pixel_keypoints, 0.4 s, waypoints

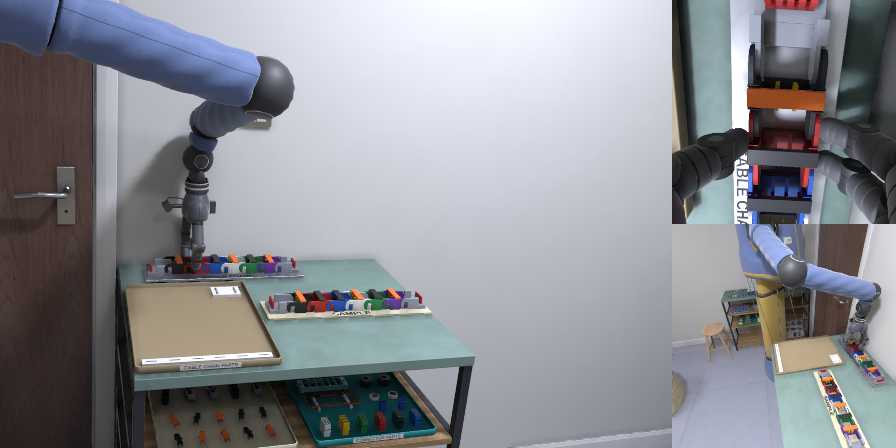R -369 88 1918, -9 95 29, -31 -30 90, 53, tips 0 -39 177, 15 37 178, -15 37 178. Base. Camera 717, 10 -95 -29

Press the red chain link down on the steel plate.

R360485500359556504356545497t500506498i500497500m500496499 B500500500
